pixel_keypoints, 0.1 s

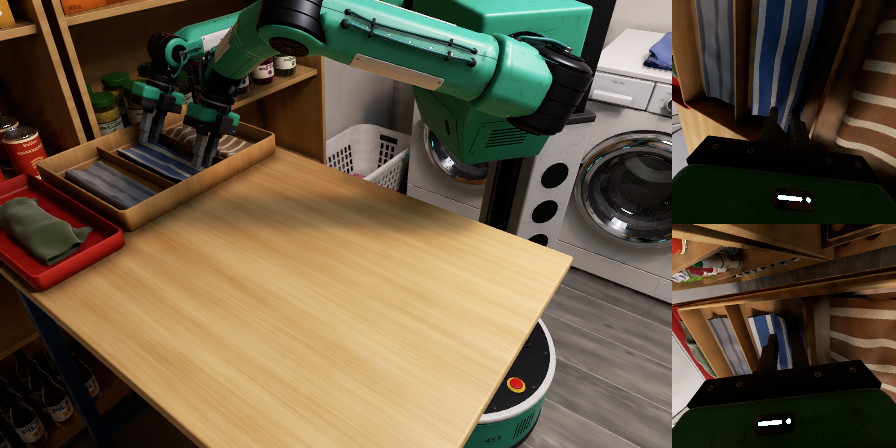R -445 -204 1183, -30 93 23, 54 -3 84, 18. L -292 -133 1081, -30 93 23, 54 -3 84, 18. Base. Camera 551, -1 -81 -58

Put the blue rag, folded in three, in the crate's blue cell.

R324296499306368500320371500 L379325499372407499359405499 B500500500
